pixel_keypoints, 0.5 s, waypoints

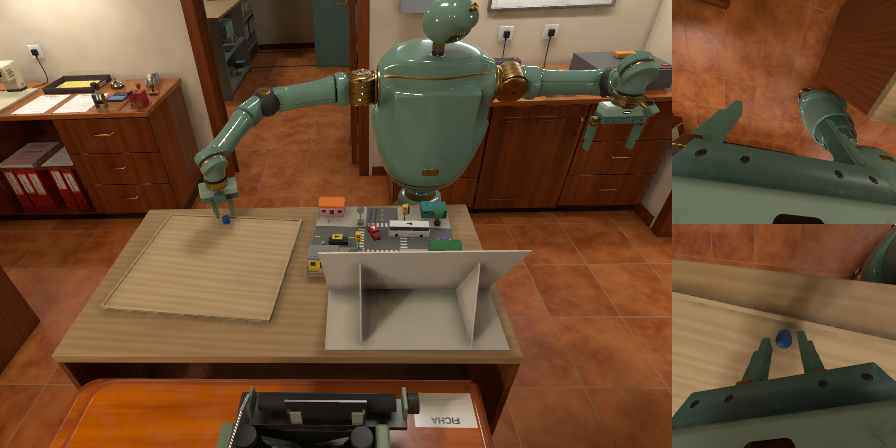R -360 -37 1336, -1 68 73, 95 -21 22, 36. L 778 -227 1180, 4 79 61, -100 2 4, 110. Base. Camera 812, -4 -79 -61

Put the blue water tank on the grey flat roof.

R382449511381492510398487510 L785320500 B500500500
